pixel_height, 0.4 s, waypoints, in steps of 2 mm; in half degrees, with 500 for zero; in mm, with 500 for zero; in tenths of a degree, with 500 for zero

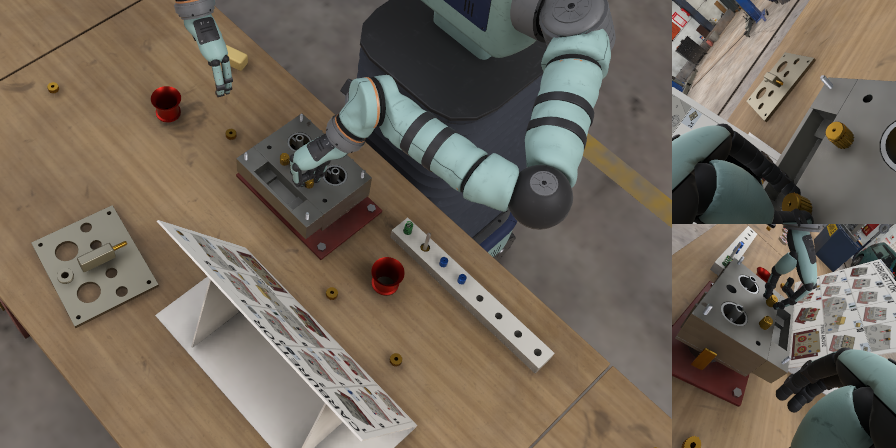R -131 1177 978, 1 100 0, 38 0 -93, 54, tips 13 6 105, 18 73 105, 3 72 105. L 29 1228 803, 0 100 0, 91 0 42, 4, tips 12 -27 105, 14 -50 106, 6 -38 58. Base. Camera 2143, 5 86 50, 100 -6 0

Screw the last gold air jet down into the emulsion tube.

R217074483500500500501t500500500i500500500m500500500 L308179458500500500496t498486496i504513496m500500499 B500500500
